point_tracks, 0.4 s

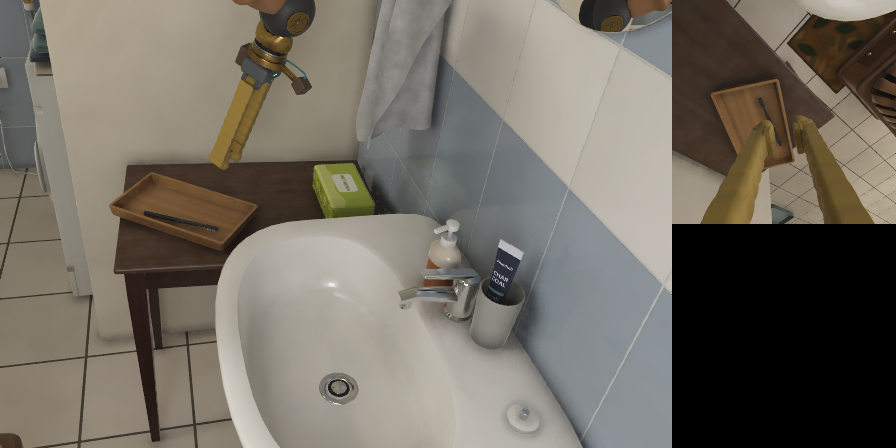R -215 -141 1245, -42 69 59, -40 44 -80, 25. Camera 1539, 9 -80 -59
0: (246.4, 102.8, 1.175)
1: (232.1, 147.8, 1.264)
2: (219.8, 155.8, 1.227)

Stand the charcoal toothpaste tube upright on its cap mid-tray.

0: (264.9, 82.9, 1.120)
1: (260.5, 138.3, 1.204)
2: (246.7, 145.6, 1.168)
